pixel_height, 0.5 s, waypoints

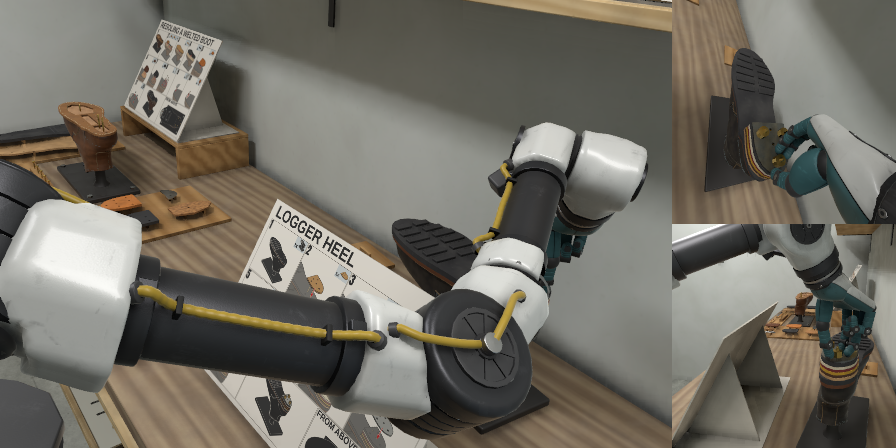R 294 420 712, 1 100 -1, 12 1 99, 21, tips 15 29 124, 24 64 126, 6 64 125, -10 40 65, -22 39 57. Base. Camera 658, 2 44 90, 100 -4 0

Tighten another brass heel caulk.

R538277238500449501500t500500500i500500500m500500500r500500501l501500502 B500500500
